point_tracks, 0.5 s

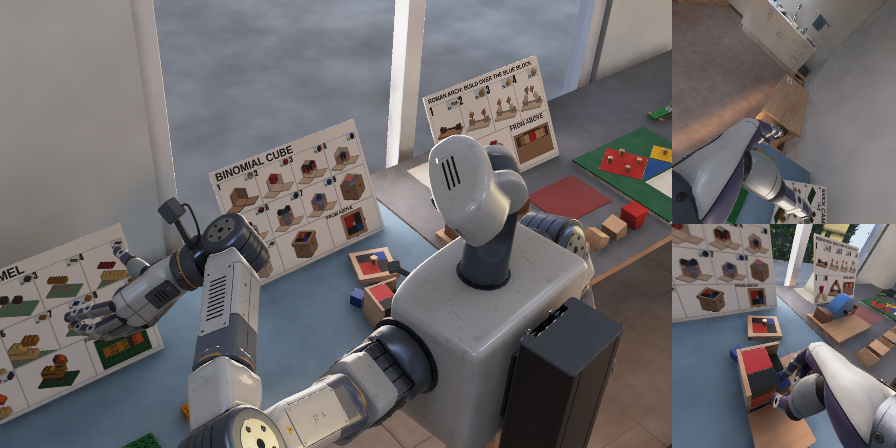R 153 184 2003, -38 64 66, 27 -61 75, 9, tips 15 29 124, 15 64 125, 6 43 74, -10 41 66, -22 39 59. L -339 87 1264, -77 -9 63, 44 -79 43, 96, tips 15 12 123, 21 -106 124, 4 -106 125, -13 -107 122, -28 -104 102. Base. Camera 2225, 1 -78 -63
0: (426.8, 272.2, 1.923)
1: (401.4, 309.0, 1.992)
2: (404.1, 300.2, 2.014)
3: (0.015, 0.029, 0.124)
4: (0.015, 0.064, 0.125)
5: (0.006, 0.043, 0.074)
6: (-0.010, 0.041, 0.066)
7: (-0.022, 0.039, 0.059)
10: (150.9, 296.0, 1.188)
11: (118.9, 251.6, 1.289)
12: (73.8, 318.5, 1.239)
13: (0.015, 0.012, 0.123)
14: (0.021, -0.106, 0.124)
15: (0.004, -0.106, 0.125)
16: (-0.013, -0.107, 0.122)
17: (-0.028, -0.104, 0.102)
base: (0.000, 0.000, 0.000)

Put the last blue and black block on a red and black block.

0: (413.1, 267.7, 1.886)
1: (405.6, 316.6, 1.941)
2: (407.6, 299.4, 1.983)
3: (0.015, 0.012, 0.124)
4: (0.015, 0.082, 0.126)
6: (-0.010, 0.041, 0.065)
7: (-0.021, 0.039, 0.059)
10: (150.8, 296.0, 1.189)
11: (118.9, 251.6, 1.289)
12: (73.7, 318.4, 1.239)
